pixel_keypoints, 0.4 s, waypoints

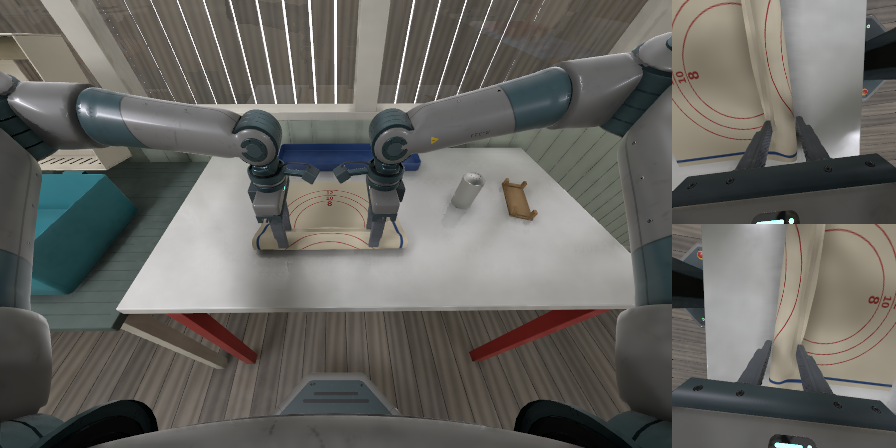R 93 25 568, 0 66 75, -1 -75 66, 46. L -129 28 566, 0 66 76, 2 75 -66, 45. Base. Head 0 49. Camera 1333, 0 -66 -75

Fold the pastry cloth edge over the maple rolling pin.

R541467517536531519533504509 L440468518447533520451505510 B500500500
